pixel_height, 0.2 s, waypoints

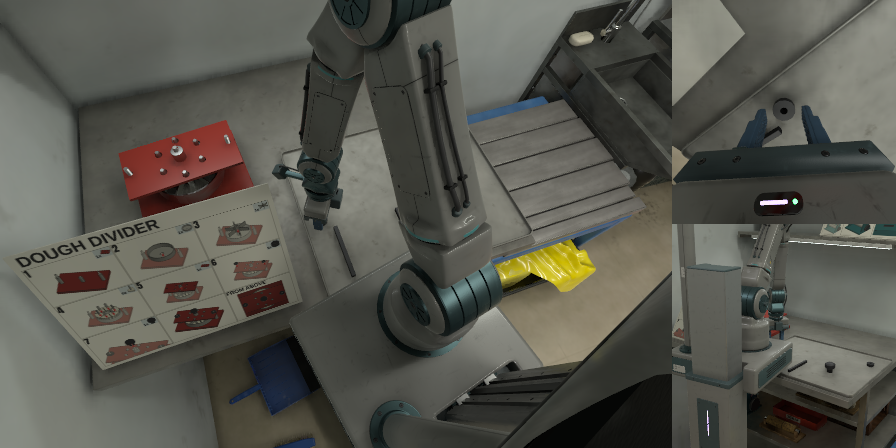R -18 772 393, 0 100 0, 22 0 98, 46. Base. Camera 809, 2 90 43, 100 -2 0

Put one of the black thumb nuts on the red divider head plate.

R320215032500499500500 B500500500
